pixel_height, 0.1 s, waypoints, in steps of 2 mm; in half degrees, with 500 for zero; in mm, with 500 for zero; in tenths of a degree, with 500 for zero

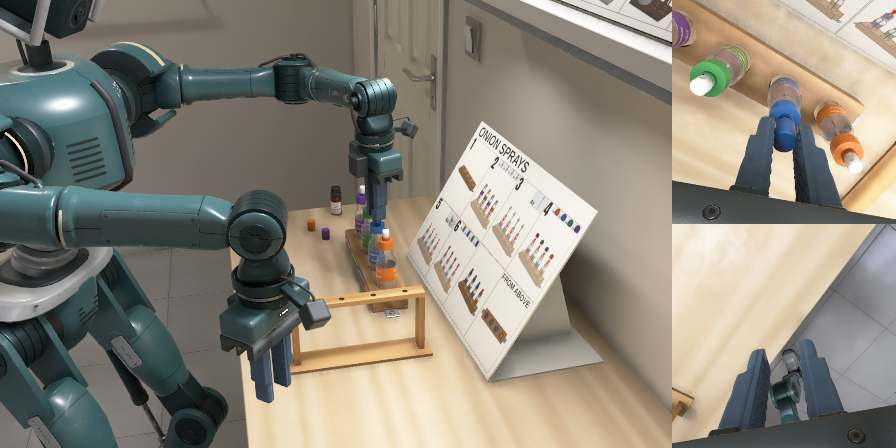R -97 558 723, 0 100 0, -54 0 -84, 24. L 49 575 1233, 0 100 0, 46 0 -89, 16. Base. Camera 1575, -2 44 90, 100 4 0

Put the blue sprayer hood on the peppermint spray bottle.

R273382509500500500499 L376213496499499500484
